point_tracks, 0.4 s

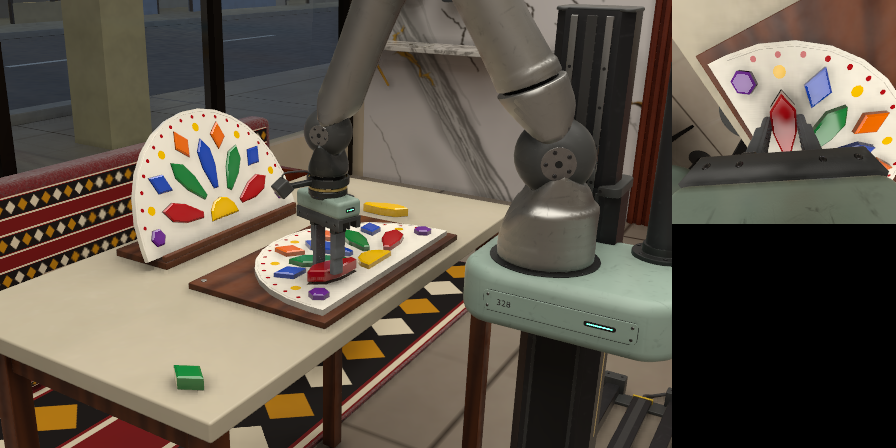R -14 65 1295, -1 95 32, -64 -25 73, 35. Base. Camera 527, 1 -95 -32
0: (326.9, 192.9, 1.256)
1: (337.3, 266.6, 1.275)
2: (316.4, 257.0, 1.315)
base: (0.000, 0.000, 0.000)

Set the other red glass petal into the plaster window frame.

0: (327.2, 201.0, 1.261)
1: (335.9, 273.5, 1.282)
2: (318.1, 265.2, 1.317)
